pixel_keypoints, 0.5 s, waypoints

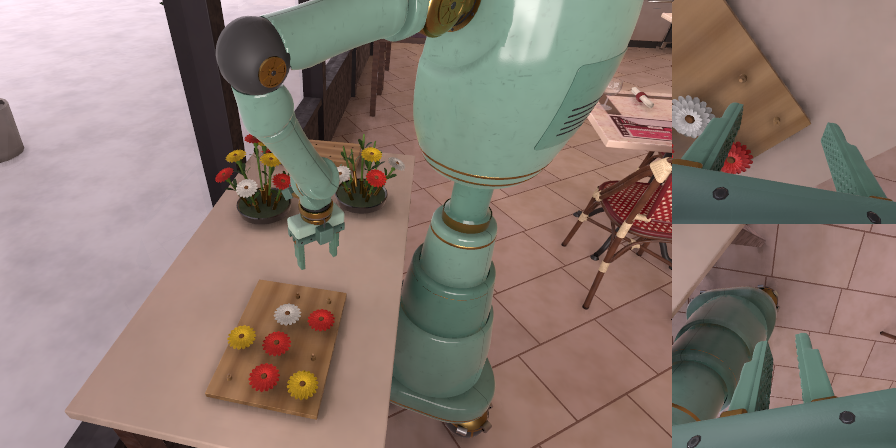R 410 -369 1312, 0 77 63, 69 -46 56, 22. L -41 73 897, -1 76 65, 86 -33 39, 69. Base. Camera 1551, 0 -77 -63

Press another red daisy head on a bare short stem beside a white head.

R631275500 L482567437502615440465639440 B500500500
